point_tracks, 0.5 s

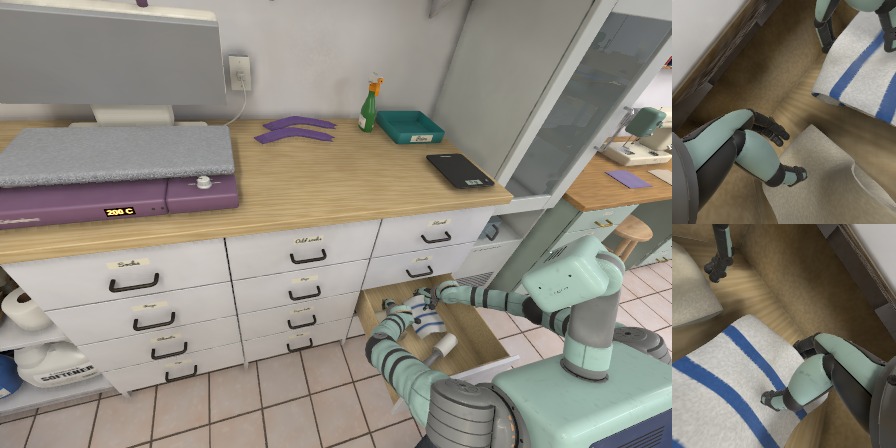R 371 351 1331, -8 80 60, -46 -57 69, 44, tips 13 11 104, 17 68 105, 3 67 105. L 217 378 1275, -10 68 73, 14 73 -67, 43, tips 13 -12 104, 18 -67 105, 3 -67 105. Base. Camera 1133, 13 -74 -66
0: (426.3, 284.2, 1.259)
1: (424.0, 308.0, 1.310)
2: (414.6, 297.2, 1.353)
3: (0.013, 0.011, 0.104)
4: (0.017, 0.068, 0.105)
5: (0.003, 0.067, 0.105)
10: (393.4, 298.5, 1.188)
11: (388.4, 319.7, 1.254)
12: (384.7, 305.8, 1.296)
13: (0.013, -0.012, 0.104)
14: (0.018, -0.067, 0.105)
15: (0.003, -0.067, 0.105)
base: (0.000, 0.000, 0.000)

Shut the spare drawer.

0: (430.7, 284.8, 1.236)
1: (425.3, 306.3, 1.300)
2: (416.8, 294.9, 1.336)
3: (0.013, 0.012, 0.104)
4: (0.017, 0.066, 0.106)
5: (0.003, 0.066, 0.105)
10: (391.5, 295.4, 1.201)
11: (385.5, 313.8, 1.278)
12: (382.4, 299.8, 1.314)
14: (0.017, -0.067, 0.105)
